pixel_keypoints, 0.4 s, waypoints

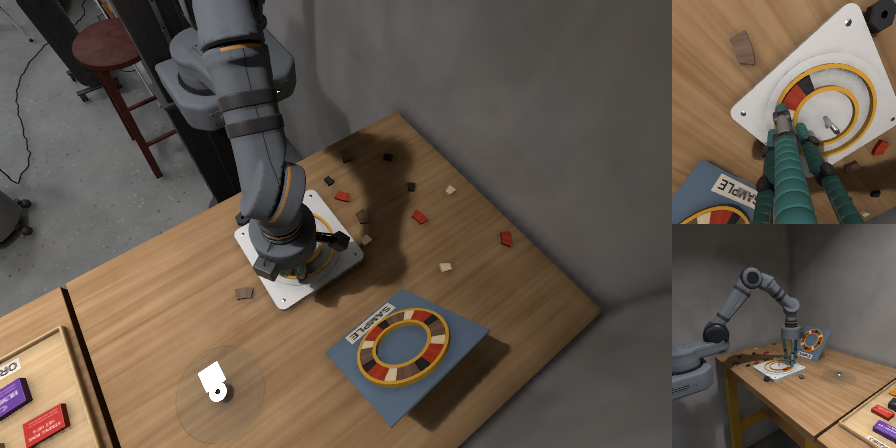R -84 90 676, -2 44 90, -60 -72 34, 33. Base. Camera 681, 2 -46 -89

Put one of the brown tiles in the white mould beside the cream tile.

R451520468466574471449540475 B500500500
